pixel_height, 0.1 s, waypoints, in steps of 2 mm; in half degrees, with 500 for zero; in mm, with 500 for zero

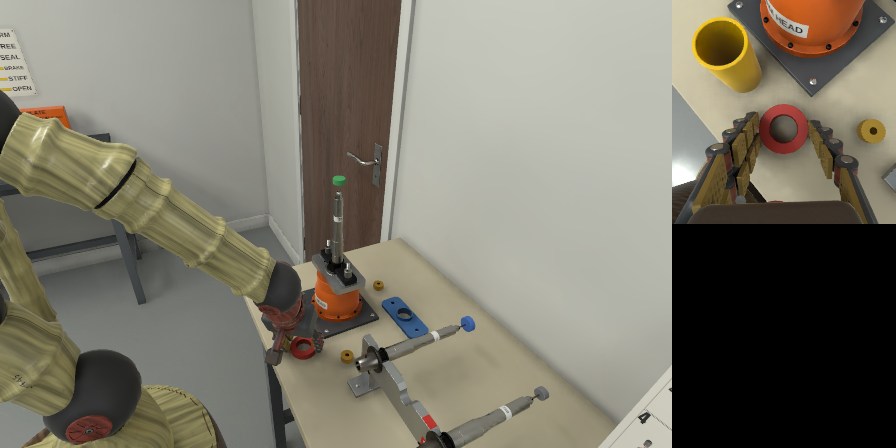R -63 656 594, 10 91 41, 97 0 -23, 56. Camera 1506, 1 51 86, 100 -2 0

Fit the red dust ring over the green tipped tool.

R302342425500500500488
